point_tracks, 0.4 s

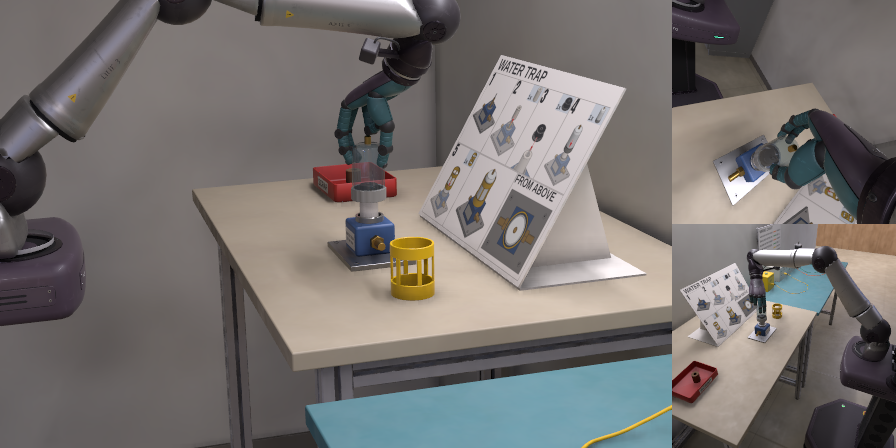R 46 -100 1660, 3 96 26, -73 -16 67, 41, tips 15 19 124, 24 74 125, 6 75 125, -10 42 56, -22 41 51. Base. Camera 494, -3 -96 -26
0: (364.3, 74.5, 1.629)
1: (381.6, 157.9, 1.640)
2: (351.1, 153.0, 1.680)
3: (0.015, 0.019, 0.124)
4: (0.024, 0.074, 0.125)
5: (0.006, 0.075, 0.125)
6: (-0.010, 0.042, 0.056)
7: (-0.022, 0.041, 0.051)
base: (0.000, 0.000, 0.000)

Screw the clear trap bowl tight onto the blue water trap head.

0: (364.9, 88.6, 1.634)
1: (379.5, 170.6, 1.652)
2: (354.0, 167.4, 1.678)
3: (0.019, 0.055, 0.112)
4: (0.022, 0.054, 0.120)
5: (0.005, 0.057, 0.119)
6: (-0.010, 0.042, 0.057)
7: (-0.021, 0.041, 0.051)
